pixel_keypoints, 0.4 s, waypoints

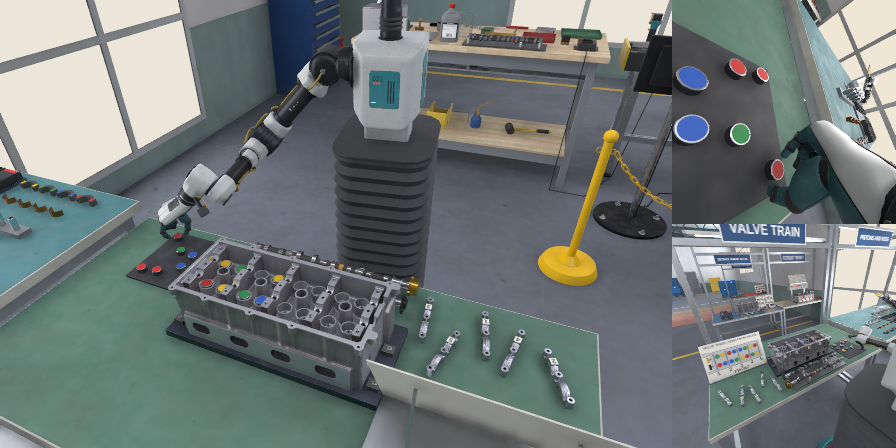R -500 31 1442, -9 63 77, -92 25 -31, 24, tips 15 20 124, 15 74 125, 6 44 74, -10 40 66, -21 39 59. Base. Camera 853, -3 -82 -57

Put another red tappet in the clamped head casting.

R335478503347513501336518503t500506500i500495500m500500500r500500500l500500500 B500500500
